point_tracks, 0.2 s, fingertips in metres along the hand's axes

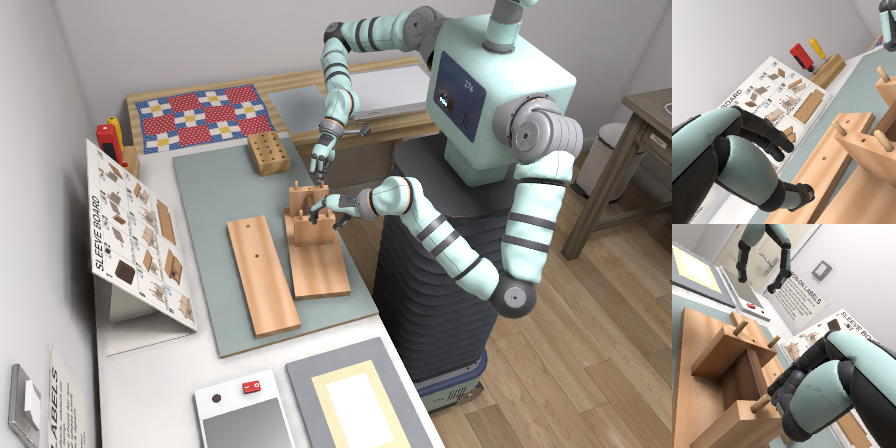R -41 -113 1331, -13 90 42, -46 32 -83, 0, tips 18 37 68, 14 40 105, 5 36 63. L -22 -5 1177, -38 55 75, 91 37 19, 36, tips 13 -15 105, 18 -64 106, 4 -64 105. Base. Camera 1867, 5 -71 -70
0: (324.6, 132.6, 1.280)
1: (320.9, 177.6, 1.339)
2: (317.0, 179.5, 1.323)
3 thumb: (0.018, 0.037, 0.068)
4 index: (0.014, 0.040, 0.105)
5 middle: (0.005, 0.036, 0.063)
10: (346.3, 188.7, 1.087)
11: (336.6, 225.2, 1.182)
12: (313.8, 216.0, 1.171)
13 thumb: (0.013, -0.015, 0.105)
14 index: (0.018, -0.064, 0.106)
15 middle: (0.004, -0.064, 0.105)
base: (0.000, 0.000, 0.000)

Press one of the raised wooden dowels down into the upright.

0: (325.1, 130.1, 1.276)
1: (321.3, 175.3, 1.335)
2: (317.4, 177.3, 1.319)
10: (346.3, 188.7, 1.087)
11: (336.7, 225.2, 1.182)
12: (313.7, 215.9, 1.171)
13 thumb: (0.013, -0.014, 0.105)
14 index: (0.018, -0.063, 0.106)
15 middle: (0.003, -0.064, 0.106)
base: (0.000, 0.000, -0.001)
